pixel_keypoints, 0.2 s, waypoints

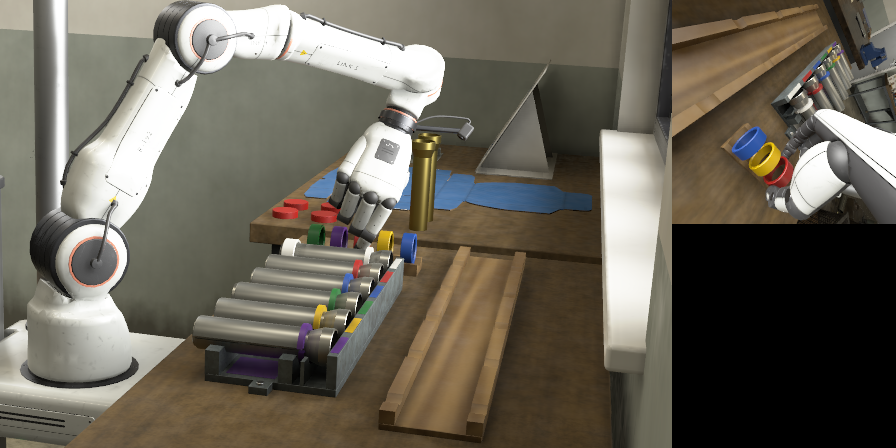R 45 27 1891, -32 79 52, -21 47 -85, 30, tips 21 29 176, 22 99 178, 9 62 97, -14 58 87, -30 57 78. Camera 495, 5 -97 -23

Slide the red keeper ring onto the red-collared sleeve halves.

R550420497528500494524515500t501513498i501487497m500501493r500502494l500501495
